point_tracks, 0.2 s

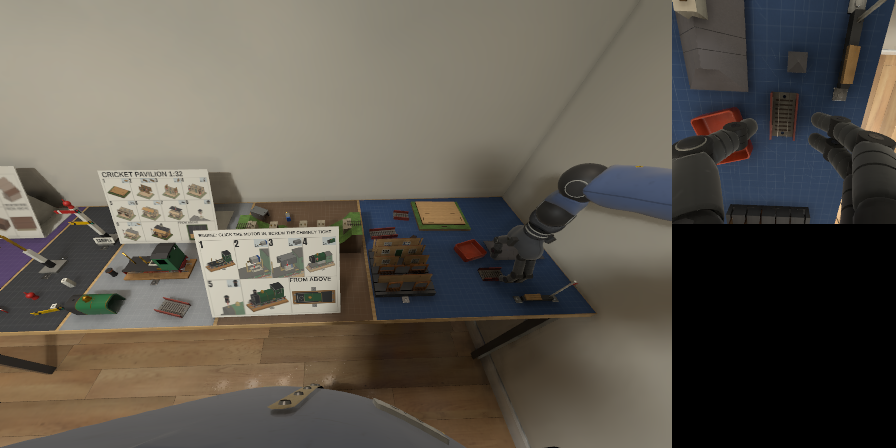R 582 146 786, 1 67 74, 1 74 -67, 69, tips 0 -47 176, 15 45 178, -15 45 178. Base. Camera 750, -1 -68 -73
0: (521.5, 243.8, 0.698)
1: (494.4, 253.9, 0.816)
2: (507.5, 275.9, 0.756)
3: (0.000, -0.047, 0.176)
4: (0.015, 0.045, 0.178)
5: (-0.015, 0.045, 0.178)
base: (0.000, 0.000, 0.000)

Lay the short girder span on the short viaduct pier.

0: (519.9, 244.7, 0.702)
1: (493.7, 255.8, 0.818)
2: (505.4, 275.3, 0.764)
3: (0.000, -0.042, 0.176)
4: (0.015, 0.040, 0.178)
5: (-0.015, 0.040, 0.178)
